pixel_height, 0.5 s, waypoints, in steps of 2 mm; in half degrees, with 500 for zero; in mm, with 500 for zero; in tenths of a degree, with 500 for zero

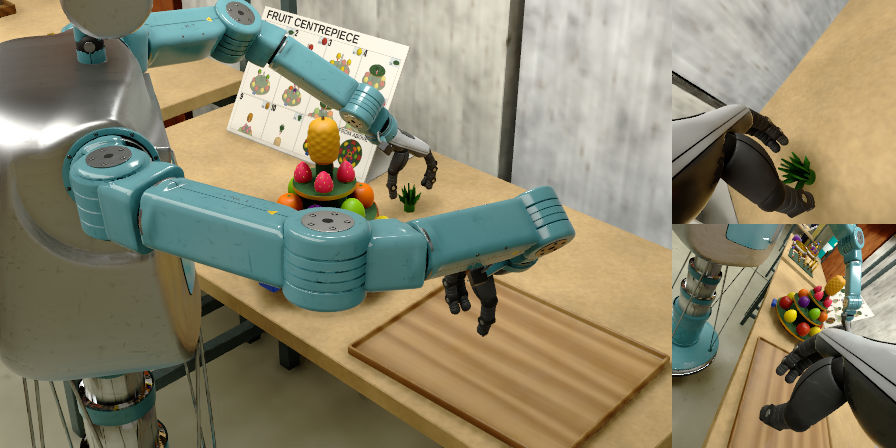R 167 815 1138, -1 100 0, -45 0 89, 42, tips 15 18 124, 21 75 126, 4 75 125. L 131 983 1811, 0 100 1, -86 0 -51, 66, tips 15 -6 125, 21 -87 125, 4 -87 125. Base. Camera 1897, -1 51 86, 100 2 0

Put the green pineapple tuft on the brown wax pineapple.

R470314541500500500501t500499500i500500500m500500500 L410202439500500500501t500500500i500500500m500499500 B500500500
